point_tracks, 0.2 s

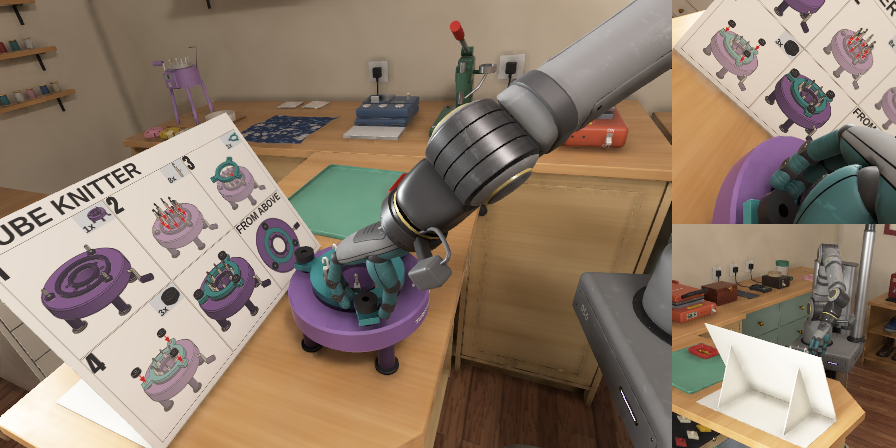R 33 91 432, 11 85 52, -84 -20 50, 35, tips 12 17 104, 18 63 105, 3 65 105. Base. Camera 425, -11 -85 -52
0: (356.3, 211.6, 0.370)
1: (386.4, 310.4, 0.418)
2: (343.7, 295.6, 0.446)
3: (0.012, 0.017, 0.104)
4: (0.018, 0.063, 0.105)
5: (0.003, 0.065, 0.105)
base: (0.000, 0.000, 0.000)

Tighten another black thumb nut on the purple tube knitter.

0: (356.5, 210.8, 0.370)
1: (387.2, 309.9, 0.418)
2: (343.3, 294.7, 0.447)
3: (0.012, 0.015, 0.104)
4: (0.018, 0.064, 0.106)
5: (0.003, 0.064, 0.105)
